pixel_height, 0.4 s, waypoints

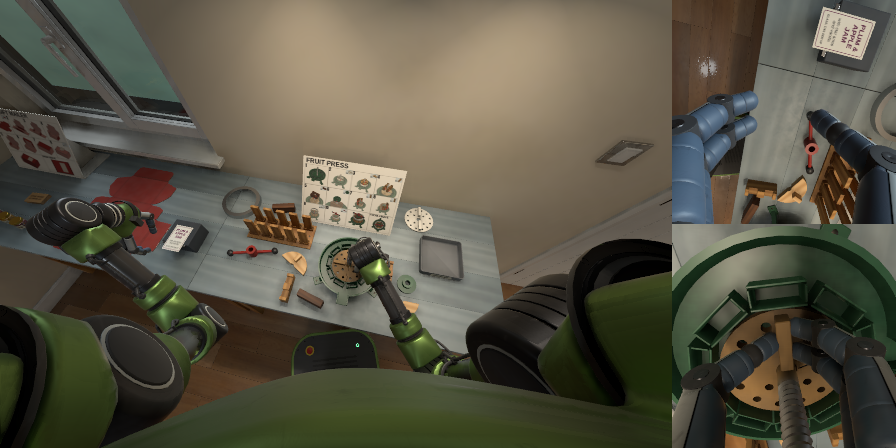R 94 818 305, -2 100 -9, -21 -9 -97, 6, tips 0 -12 144, 12 12 146, -12 12 146. L -560 595 303, -17 99 2, 8 0 100, 44, tips 0 31 145, 12 -29 146, -12 -30 147. Base. Head -6 59. Camera 908, 0 86 51, 100 0 0

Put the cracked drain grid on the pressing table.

R360260140500500500494t500522488i500482491m500481491 L146238313500500500499t500500500i500500500m500500500 B500500500
